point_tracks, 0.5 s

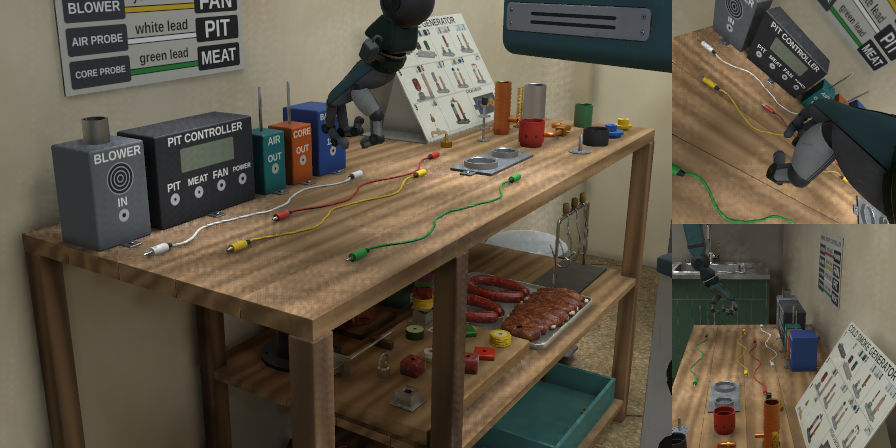R 31 -111 1229, 12 97 20, -73 -5 68, 14, tips 17 26 107, 17 68 107, 6 43 75. Base. Camera 1192, -2 -95 -30
0: (346.0, 69.7, 1.205)
1: (364.1, 149.7, 1.218)
2: (347.2, 150.0, 1.241)
3: (0.017, 0.026, 0.107)
4: (0.017, 0.068, 0.107)
5: (0.006, 0.043, 0.075)
base: (0.000, 0.000, 0.000)

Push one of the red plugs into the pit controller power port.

0: (335.0, 40.8, 1.265)
1: (342.3, 118.7, 1.291)
2: (327.7, 115.7, 1.315)
3: (0.017, 0.027, 0.107)
4: (0.017, 0.067, 0.108)
